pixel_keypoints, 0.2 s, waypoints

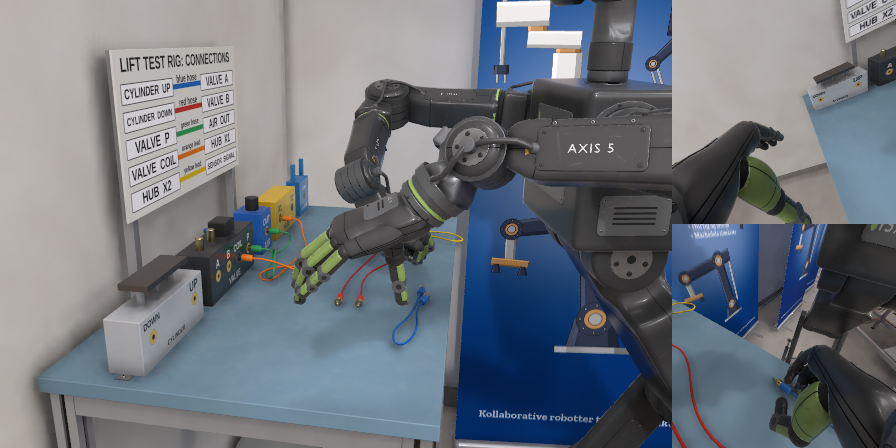R 132 68 1209, -5 74 67, 100 8 0, 10, tips 18 30 106, 17 65 108, 6 44 74, -10 40 66, -22 39 60. L 20 78 729, -13 87 48, 99 13 3, 96, tips 15 12 123, 21 -106 124, 4 -106 125, -13 -107 122, -28 -104 102. Base. Camera 487, 0 -96 -29

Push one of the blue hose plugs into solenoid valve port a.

R581512484576580486588582481t500501500i500499499m500500499r500500499l501499499 L531461500564606500467586500 B500501500
